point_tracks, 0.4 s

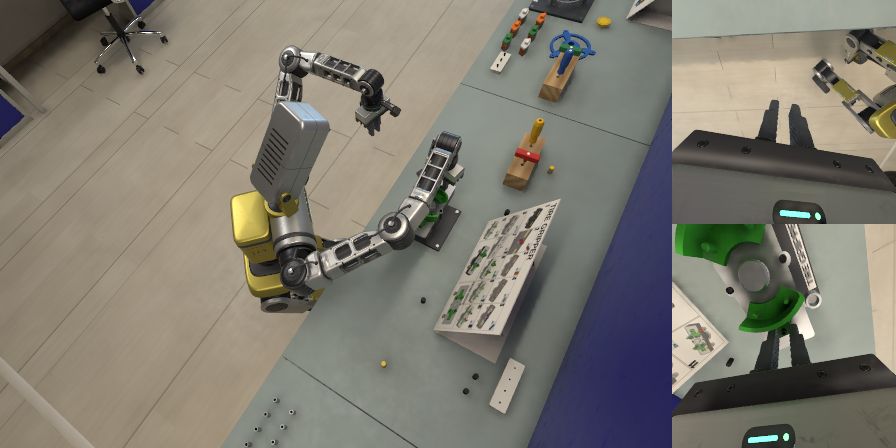R 340 -126 1368, 13 46 88, -69 -59 42, 16. L 128 -315 1424, 13 46 88, -74 63 -23, 16. Base. Camera 1316, -13 -46 -88
0: (444.1, 161.9, 1.263)
1: (445.1, 186.9, 1.360)
2: (436.3, 180.8, 1.375)
10: (371.5, 103.4, 1.319)
11: (369.4, 132.0, 1.420)
12: (377.2, 125.7, 1.428)
base: (0.000, 0.000, 0.000)

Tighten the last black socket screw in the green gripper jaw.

0: (443.7, 161.9, 1.264)
1: (443.0, 185.7, 1.364)
2: (438.1, 182.3, 1.373)
10: (371.5, 103.4, 1.319)
11: (369.5, 132.0, 1.420)
12: (377.2, 125.7, 1.428)
